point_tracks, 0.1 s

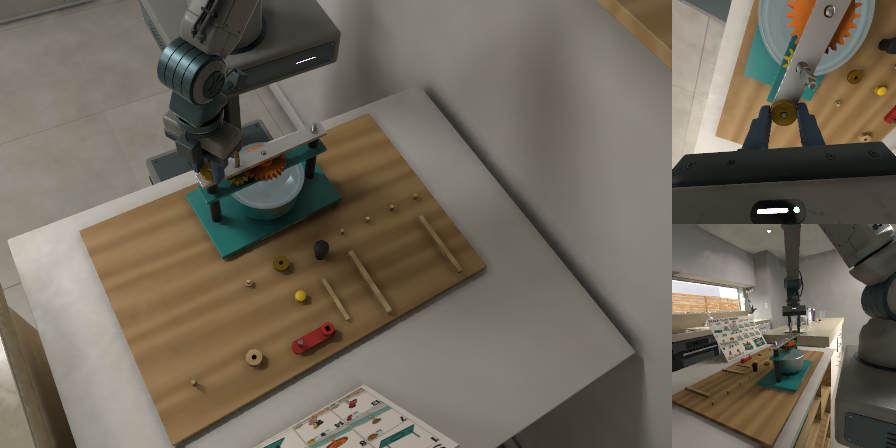R -213 -91 906, -11 50 86, 87 46 -16, 29. Base. Camera 954, 11 -49 -87
0: (199.9, 121.8, 0.803)
1: (195.5, 162.4, 0.910)
2: (220.1, 175.5, 0.902)
base: (0.000, 0.000, 0.000)

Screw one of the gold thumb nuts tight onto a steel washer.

0: (200.0, 121.9, 0.803)
1: (191.6, 160.3, 0.912)
2: (224.2, 177.7, 0.901)
